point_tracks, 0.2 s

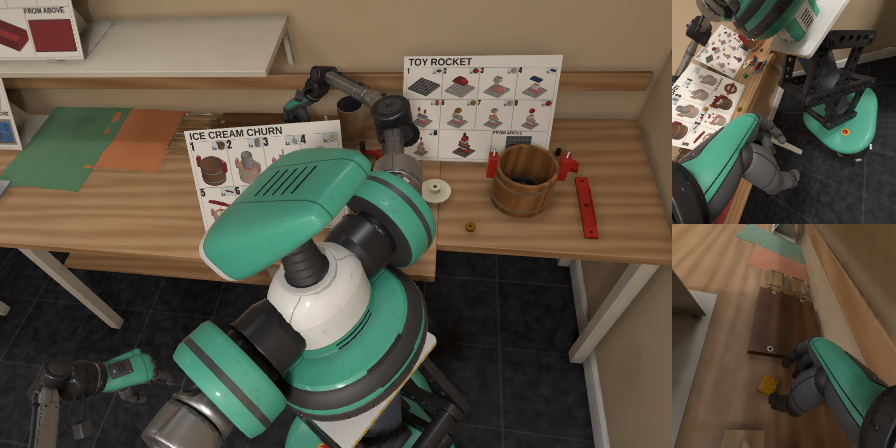R -119 -293 1498, 5 77 63, -85 -30 44, 29, tips 15 17 125, 15 77 125, 6 43 74, -10 41 66, -21 40 59. L -379 349 999, 12 59 80, -83 50 -24, 29, tips 15 -16 124, 15 -77 125, 6 -43 74, -10 -40 66, -22 -39 59. Base. Camera 1076, -12 -59 -79
0: (293.1, 94.4, 1.423)
1: (303.6, 131.9, 1.488)
2: (291.0, 128.7, 1.509)
3: (0.015, 0.017, 0.125)
4: (0.015, 0.077, 0.125)
5: (0.006, 0.043, 0.074)
6: (-0.010, 0.041, 0.066)
7: (-0.021, 0.040, 0.059)
10: (128.2, 368.6, 0.904)
11: (144.1, 395.2, 0.993)
12: (165.7, 381.7, 1.005)
13: (0.015, -0.016, 0.124)
14: (0.015, -0.077, 0.125)
15: (0.006, -0.043, 0.074)
16: (-0.010, -0.040, 0.066)
17: (-0.022, -0.039, 0.059)
base: (0.000, 0.000, 0.000)

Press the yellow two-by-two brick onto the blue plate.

0: (293.8, 97.8, 1.434)
1: (304.2, 134.9, 1.499)
2: (291.7, 131.6, 1.520)
6: (-0.010, 0.041, 0.065)
10: (128.2, 368.8, 0.904)
11: (144.0, 395.4, 0.993)
12: (165.8, 381.8, 1.005)
15: (0.006, -0.044, 0.073)
17: (-0.021, -0.039, 0.059)
